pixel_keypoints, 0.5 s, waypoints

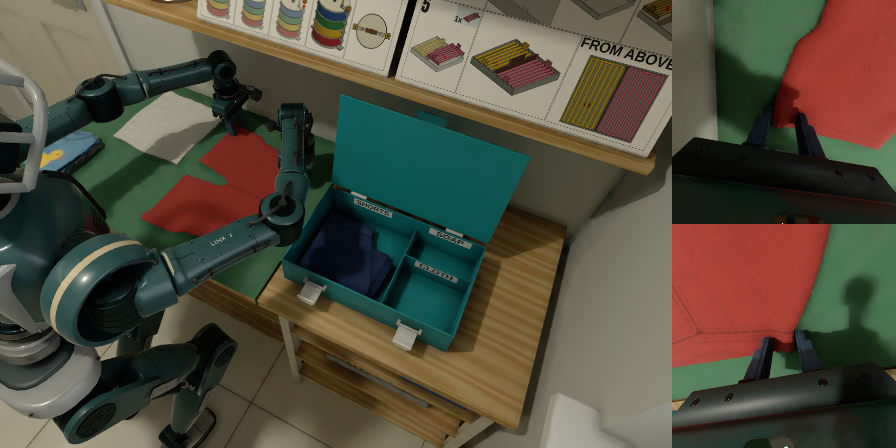R -101 -129 1198, -1 58 81, 44 -73 52, 33. L -295 -287 1309, 0 58 82, -44 73 -52, 33. Base. Camera 1679, 1 -58 -82

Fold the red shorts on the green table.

R459381503458436505467420501 L393306504396362505405348502 B501501500
